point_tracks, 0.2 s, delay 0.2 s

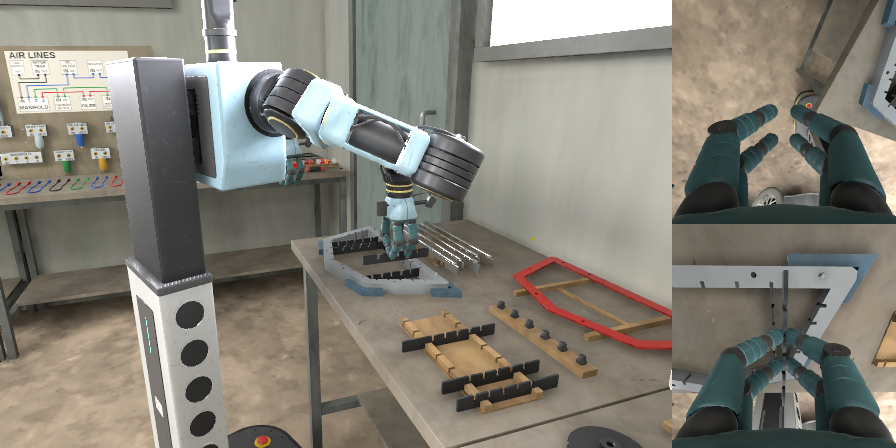R 146 64 1105, 3 96 28, 32 26 -91, 0, tips 19 -6 130, 19 7 131, -19 7 131, -19 -7 130. L -147 -136 1505, 2 96 29, 62 21 -75, 13, tips 19 14 131, 19 -14 131, -19 -14 131, -19 14 131. Base. Camera 467, -2 -96 -29
0: (398.3, 200.4, 1.072)
1: (395.7, 249.2, 1.115)
2: (399.5, 251.9, 1.096)
3: (0.019, -0.006, 0.130)
4: (0.019, 0.007, 0.131)
5: (-0.019, 0.007, 0.131)
6: (-0.019, -0.007, 0.130)
10: (286.7, 141.9, 1.470)
11: (291.4, 180.7, 1.493)
12: (285.8, 179.2, 1.517)
13: (0.019, 0.014, 0.131)
14: (0.019, -0.014, 0.131)
15: (-0.019, -0.014, 0.131)
16: (-0.019, 0.014, 0.131)
base: (0.000, 0.000, 0.000)

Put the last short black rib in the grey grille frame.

0: (384.0, 203.4, 1.130)
1: (382.2, 249.6, 1.173)
2: (385.6, 252.1, 1.155)
3: (0.019, 0.015, 0.118)
4: (0.019, -0.025, 0.109)
5: (-0.019, -0.024, 0.110)
6: (-0.019, 0.022, 0.110)
10: (286.5, 141.9, 1.471)
11: (291.2, 180.8, 1.493)
12: (285.6, 179.3, 1.517)
